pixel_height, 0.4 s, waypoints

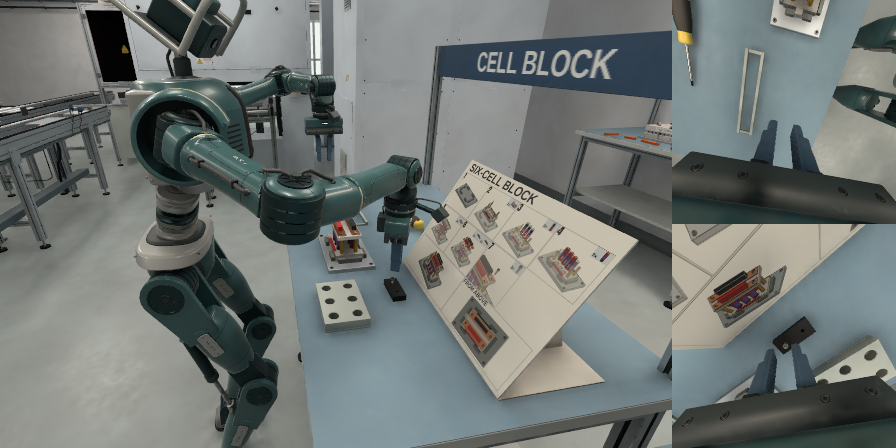R 132 416 701, 0 100 0, -27 0 -96, 22. L -39 283 1121, 0 100 0, -98 0 -18, 20. Base. Camera 484, 0 42 91, 100 1 0

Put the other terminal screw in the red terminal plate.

R394274034500500500500 L323156201500500500500 B500500500
